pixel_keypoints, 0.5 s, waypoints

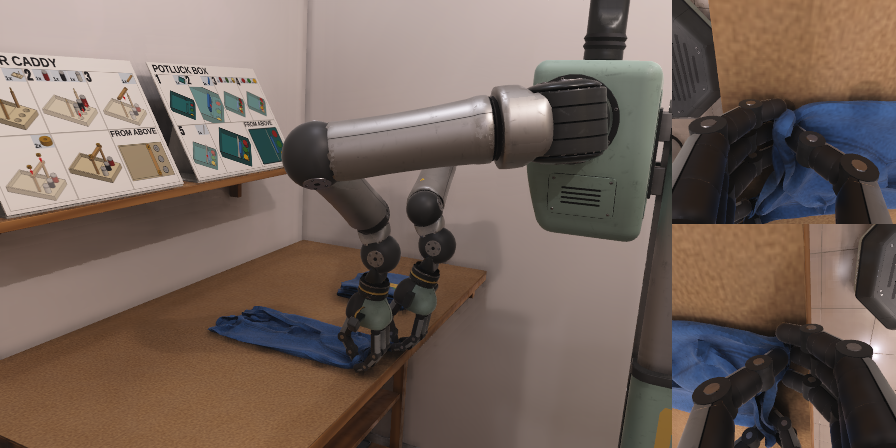R 133 253 1329, -32 90 29, 82 42 -39, 0, tips 0 -6 142, 23 3 144, 0 12 147, -23 4 144. L 48 273 1243, -16 93 32, -87 -29 41, 3, tips 0 8 142, 23 -7 145, 0 -13 147, -23 -7 145. Base. Camera 1363, 4 -97 -22

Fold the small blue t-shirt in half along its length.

R582602498559671497565676499t500506497i500500500m500492497r500499500 L539623494524698494530703497t500493497i500501499m500507497r500501499 B500500500
